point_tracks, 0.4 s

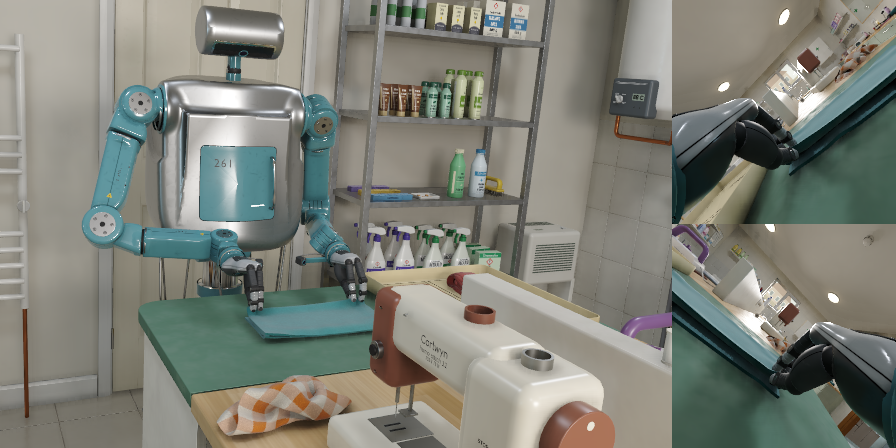R -175 181 1569, 23 89 -39, 39 -45 -81, 1, tips 15 34 125, 20 50 125, 5 50 125. L 45 172 1678, 23 89 -39, -38 45 81, 0, tips 16 -35 125, 23 -50 126, 3 -50 126. Base. Camera 1417, 7 -97 -21
0: (246.0, 255.3, 1.615)
1: (254.2, 306.5, 1.578)
2: (257.0, 303.2, 1.561)
3: (0.015, 0.034, 0.125)
4: (0.020, 0.050, 0.125)
5: (0.005, 0.050, 0.125)
10: (342.6, 249.7, 1.725)
11: (352.5, 297.3, 1.686)
12: (356.0, 294.2, 1.670)
13: (0.016, -0.035, 0.125)
14: (0.023, -0.050, 0.126)
15: (0.003, -0.050, 0.126)
base: (0.000, 0.000, 0.000)

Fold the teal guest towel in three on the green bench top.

0: (245.1, 255.9, 1.617)
1: (253.8, 306.8, 1.579)
2: (256.4, 303.6, 1.563)
3: (0.017, 0.051, 0.119)
4: (0.020, 0.040, 0.121)
5: (0.005, 0.045, 0.122)
10: (342.2, 249.9, 1.726)
11: (352.3, 297.5, 1.687)
12: (355.7, 294.3, 1.671)
13: (0.017, -0.052, 0.119)
14: (0.020, -0.039, 0.120)
15: (0.005, -0.044, 0.122)
